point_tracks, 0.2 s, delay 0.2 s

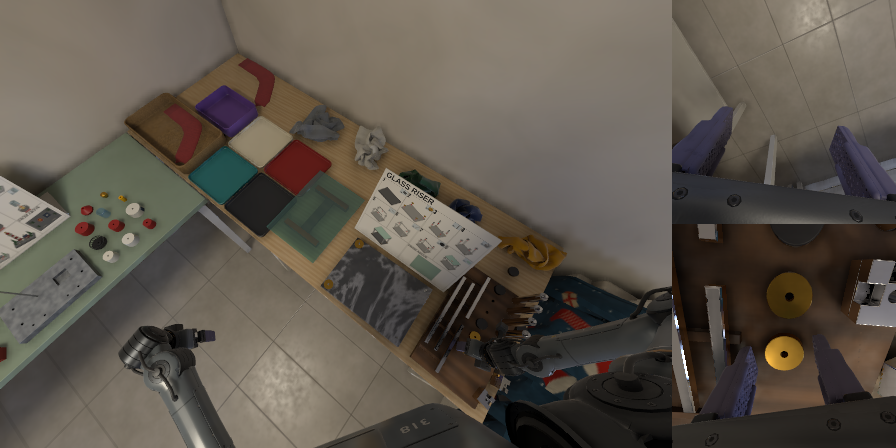R 449 427 852, -1 38 93, 92 37 -15, 54. L -420 349 748, 0 38 92, -96 27 -11, 94. Base. Head -17 68. Camera 986, 0 -38 -92
0: (488.4, 353.1, 0.741)
1: (457.3, 344.7, 0.858)
2: (479.3, 354.5, 0.847)
10: (168.2, 343.2, 0.637)
11: (173.1, 347.2, 0.741)
12: (212.4, 334.6, 0.754)
base: (0.000, 0.000, 0.000)
head: (-0.301, 1.179)

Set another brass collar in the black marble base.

0: (487.8, 352.9, 0.745)
1: (461.4, 346.7, 0.859)
2: (474.2, 352.3, 0.853)
10: (168.3, 343.2, 0.637)
11: (173.2, 347.2, 0.741)
12: (212.5, 334.6, 0.754)
